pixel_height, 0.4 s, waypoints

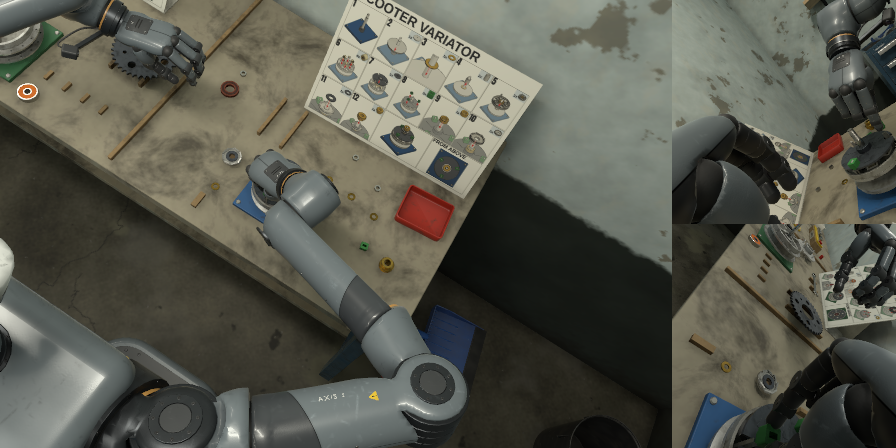R 39 987 481, 12 97 19, -68 -6 73, 3, tips 16 32 123, 24 57 125, 6 45 64, -14 43 56. L -136 921 668, 52 84 -13, -82 54 21, 31, tips 17 -23 123, 26 -70 124, 6 -71 125, -15 -71 121. Base. Camera 1106, 16 91 38, 99 -17 0

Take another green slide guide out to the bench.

R299202127500552500497t503510498i499490497m500500500r500500500 L182076186500500500499t500500500i500501500m500500500r500500500 B500500500
